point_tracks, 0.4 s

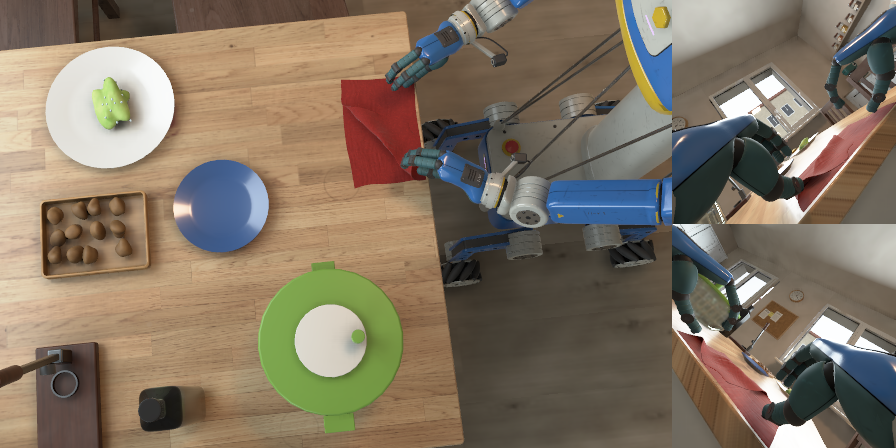R 125 -272 1453, -64 54 55, -54 19 -82, 37, tips 15 17 125, 21 69 125, 4 70 125. L 150 -110 1419, -72 -10 68, 61 36 70, 34, tips 15 -21 125, 21 -70 125, 4 -70 125. Base. Camera 2160, 0 -21 -98
0: (445.4, 39.3, 1.388)
1: (407.2, 80.7, 1.477)
2: (393.1, 81.7, 1.430)
3: (0.015, 0.017, 0.125)
4: (0.021, 0.069, 0.125)
5: (0.004, 0.070, 0.125)
10: (469.4, 167.3, 1.337)
11: (422.9, 170.0, 1.438)
12: (407.3, 158.1, 1.400)
13: (0.015, -0.021, 0.125)
14: (0.021, -0.070, 0.125)
15: (0.004, -0.070, 0.125)
base: (0.000, 0.000, 0.000)

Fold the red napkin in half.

0: (473.9, 30.0, 1.392)
1: (433.1, 71.3, 1.479)
2: (421.0, 71.8, 1.437)
3: (0.015, 0.023, 0.124)
10: (495.8, 167.0, 1.338)
11: (447.2, 169.4, 1.438)
12: (432.8, 157.9, 1.401)
13: (0.015, -0.023, 0.125)
14: (0.021, -0.069, 0.125)
